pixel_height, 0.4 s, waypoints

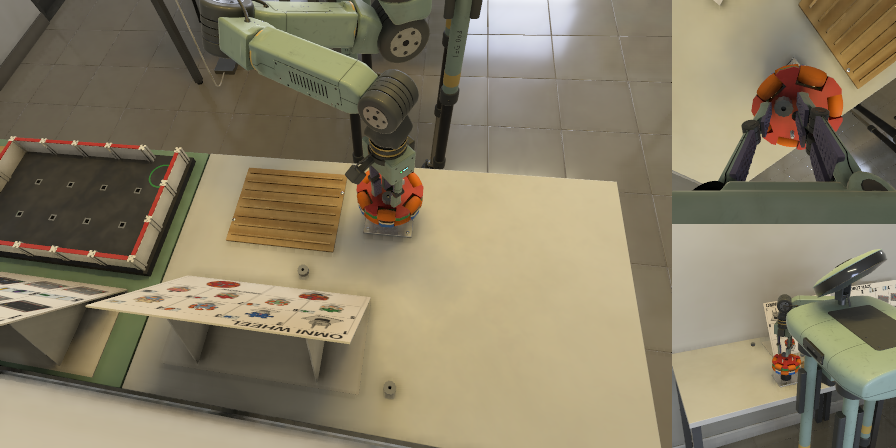R 24 698 442, 0 100 0, -58 0 82, 32. Base. Camera 838, -10 88 47, 99 12 0

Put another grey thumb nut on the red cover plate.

R400204154500479500500 B499500500
